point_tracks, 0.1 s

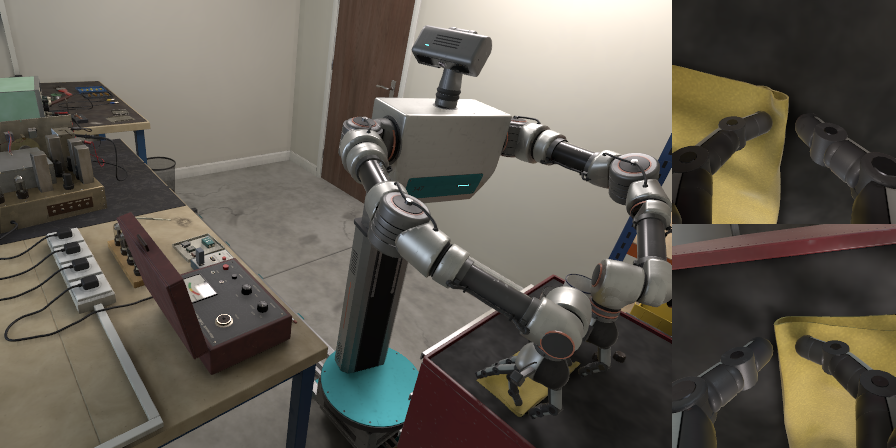R 382 362 878, -9 88 46, -61 -42 68, 15, tips 0 -17 144, 23 99 132, 0 16 146, -23 95 135. L 545 319 994, -9 88 47, 61 42 -67, 15, tips 0 17 145, 23 -96 134, 0 -16 146, -23 -99 132. Base. Camera 1682, 11 -87 -48
0: (544.5, 359.5, 0.823)
1: (533.6, 410.0, 0.866)
2: (517.9, 397.8, 0.890)
3: (0.000, -0.017, 0.144)
4: (0.023, 0.099, 0.132)
5: (0.000, 0.016, 0.146)
6: (-0.023, 0.095, 0.135)
10: (594.8, 322.7, 0.938)
11: (583.2, 368.8, 0.982)
12: (567.9, 358.9, 1.005)
13: (0.000, 0.017, 0.145)
14: (0.023, -0.096, 0.134)
15: (0.000, -0.016, 0.146)
16: (-0.023, -0.099, 0.132)
base: (0.000, 0.000, 0.000)

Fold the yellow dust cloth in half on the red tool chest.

0: (546.0, 360.3, 0.821)
1: (537.7, 412.9, 0.860)
2: (516.8, 396.8, 0.892)
3: (0.000, -0.022, 0.145)
4: (0.023, 0.103, 0.129)
5: (0.000, 0.021, 0.147)
6: (-0.023, 0.102, 0.129)
10: (596.1, 323.2, 0.936)
11: (587.0, 371.1, 0.976)
12: (566.6, 357.8, 1.008)
13: (0.000, 0.023, 0.145)
14: (0.023, -0.101, 0.131)
15: (0.000, -0.021, 0.147)
16: (-0.023, -0.102, 0.130)
